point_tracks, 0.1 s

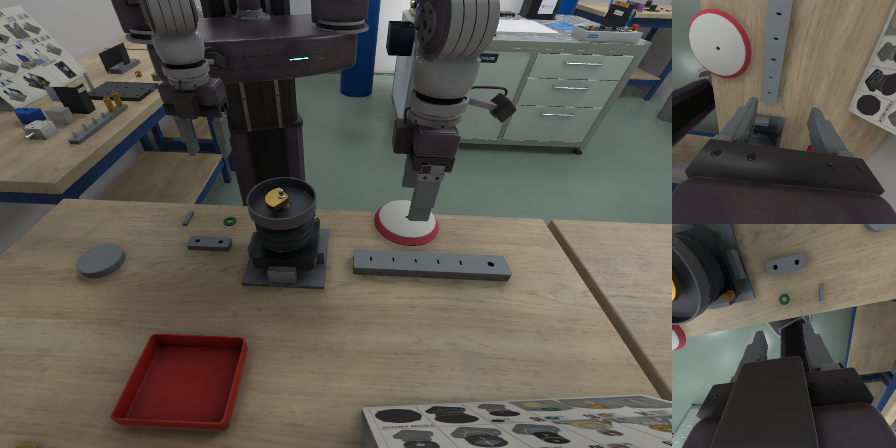R -244 -147 598, -2 73 68, -100 -5 3, 53. L 121 -43 470, -1 73 68, -5 68 -73, 70. Base. Camera 499, 2 -73 -68
0: (189.8, 82.3, 0.516)
1: (227.2, 147.9, 0.596)
2: (189.9, 146.2, 0.599)
10: (432.4, 118.5, 0.389)
11: (418.9, 214.1, 0.437)
12: (410.6, 177.5, 0.503)
base: (0.000, 0.000, 0.000)

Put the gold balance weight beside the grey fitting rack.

0: (193.3, 78.8, 0.504)
1: (230.8, 146.1, 0.585)
2: (193.3, 144.5, 0.587)
10: (432.1, 118.0, 0.389)
11: (418.5, 213.5, 0.438)
12: (410.4, 177.0, 0.504)
